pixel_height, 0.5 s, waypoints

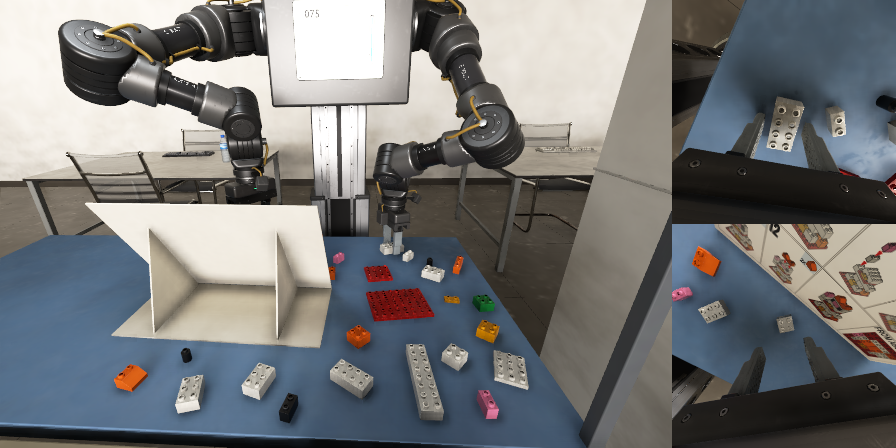R -205 303 716, 0 100 0, -70 1 -72, 52. L 155 418 830, 0 100 0, 30 0 -95, 50. Base. Camera 436, -1 38 92, 100 2 0

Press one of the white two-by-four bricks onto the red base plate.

R256227132 L391245018500500500459 B500500500
